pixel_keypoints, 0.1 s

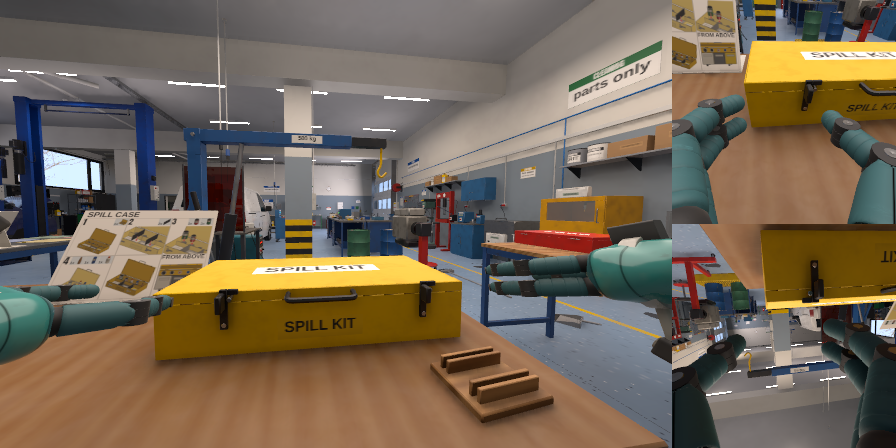R 264 75 318, -27 26 93, -96 0 -27, 70, tips 0 -44 145, 12 43 146, -12 43 146. L -242 88 250, 0 19 98, 100 1 0, 69, tips 0 44 145, 12 -43 146, -12 -43 146. Base. Head -8 3. Camera 1110, 0 -100 -5

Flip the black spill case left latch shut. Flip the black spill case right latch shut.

R818568501707573502659579499t500500500i500501500m500500500 L116663503325617502242616502t500500500i500500500m500500500 B500500500
